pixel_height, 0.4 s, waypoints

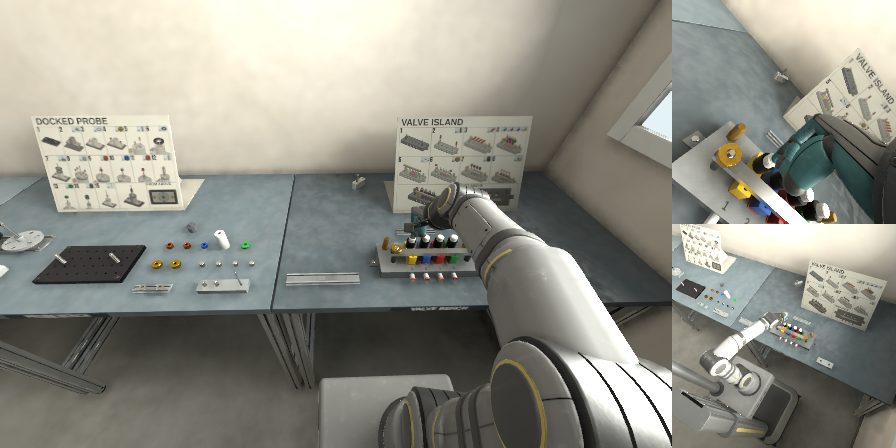R 198 450 428, 0 100 1, -2 -1 100, 0, tips 18 37 68, 15 39 104, 5 36 62. Base. Camera 550, 0 69 72, 100 0 0

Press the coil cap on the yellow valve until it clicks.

R414232108499500500500t500500500i499501500m500500500 B500500500
